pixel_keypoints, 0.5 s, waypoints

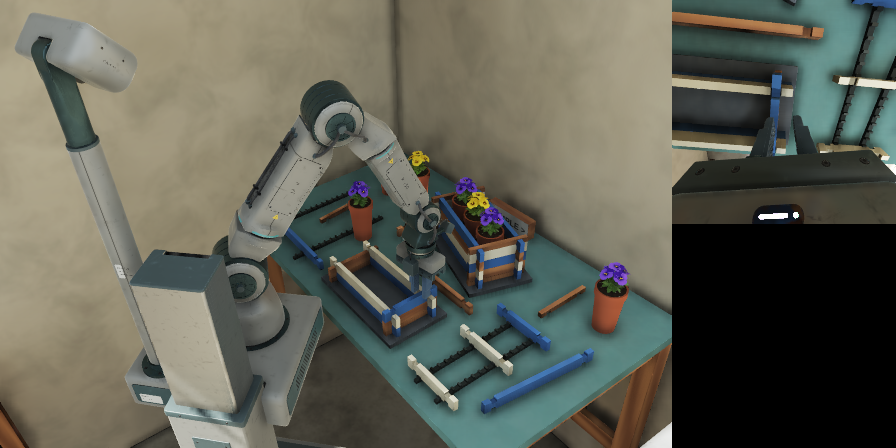R 203 158 1486, 8 81 58, 68 38 -63, 24. Base. Camera 1913, -9 -81 -59

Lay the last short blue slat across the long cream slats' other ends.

R630541484618598480637601491 B500500500
